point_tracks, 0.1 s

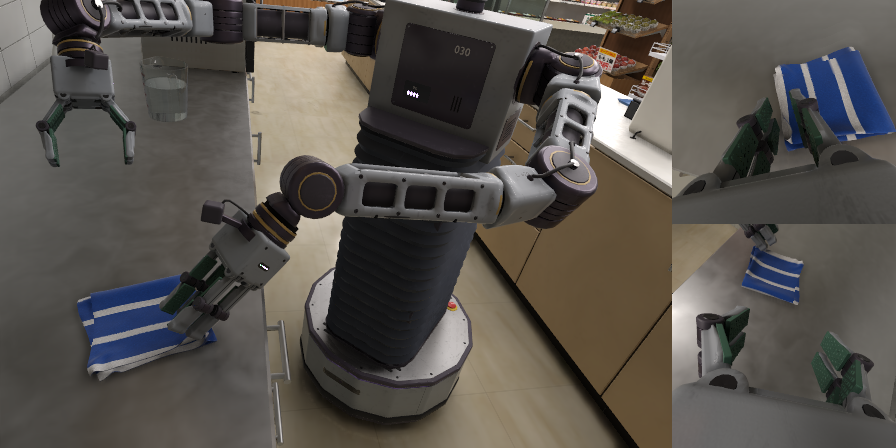R -377 -105 683, 14 99 -6, -89 10 -45, 90. L -193 117 575, -69 72 1, -53 -52 67, 26. Camera 1346, 13 -82 -55
0: (83.0, 80.0, 0.690)
1: (130.3, 154.4, 0.707)
2: (49.0, 156.4, 0.658)
10: (250.8, 246.2, 0.574)
11: (181.6, 301.3, 0.590)
12: (192.5, 324.4, 0.560)

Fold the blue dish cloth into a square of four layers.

0: (82.8, 80.0, 0.690)
1: (130.1, 154.2, 0.708)
2: (48.9, 156.3, 0.658)
10: (251.7, 254.4, 0.579)
11: (182.9, 308.3, 0.595)
12: (193.5, 331.7, 0.565)
